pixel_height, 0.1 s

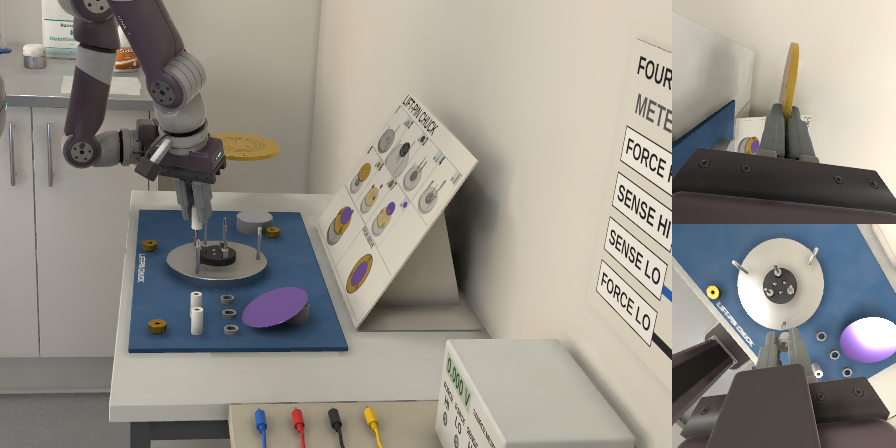R -170 509 1377, 11 94 31, 95 -1 -31, 15. L -208 524 1760, 95 1 31, 1 -100 0, 8. Base. Camera 642, 3 35 94, 100 -8 0

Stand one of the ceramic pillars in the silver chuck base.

R196195136500492501495 L203145119500500499492 B500500500
